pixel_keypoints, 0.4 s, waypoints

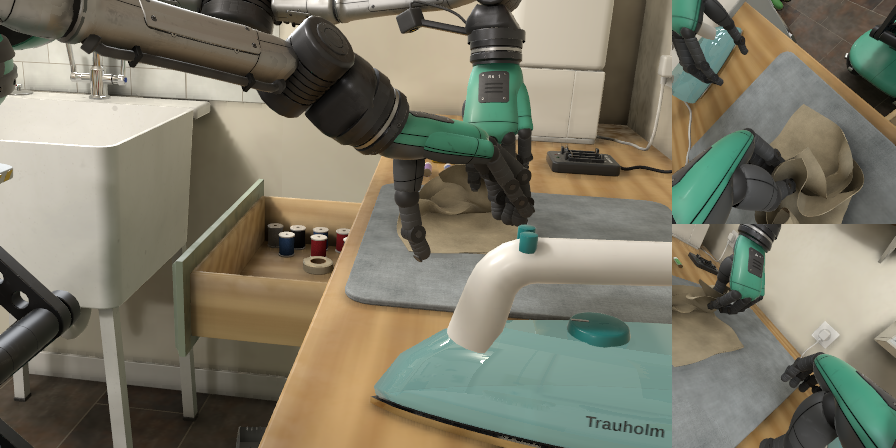R 117 3 693, 28 87 41, 89 -40 23, 73, tips 15 3 125, 21 91 126, 4 91 125, -12 91 122, -27 92 108. L 179 -58 915, 12 74 66, 16 -67 73, 0, tips 16 -42 124, 22 -54 126, 3 -50 127, -12 -47 122, -28 -49 109. Camera 471, 3 -95 -31

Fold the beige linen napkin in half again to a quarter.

R595324500579534500667472501t500500500i500500500m500500500r500500500l500501500 L646308489646427488646442488t506459475i497525487m503515491r500499500l500499500
